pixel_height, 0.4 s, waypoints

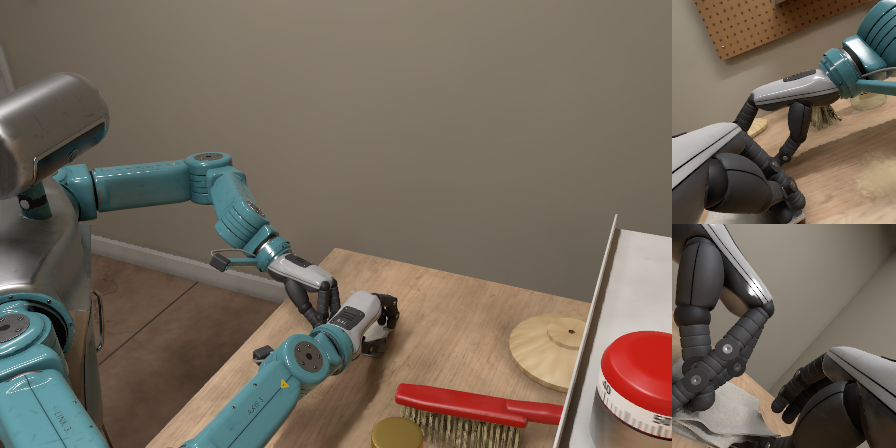R 33 609 770, 38 78 50, 47 -63 62, 25, tips 15 27 125, 21 67 125, 4 67 126. L -54 623 783, 16 87 -47, -91 32 26, 0, tips 12 -60 119, 21 -43 123, 4 -41 121. Camera 642, -2 48 88, 100 5 0

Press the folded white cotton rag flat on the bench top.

R378331031500500500501t500500500i500500501m500500500 L320337017500500500500t507479487i496519489m501505497
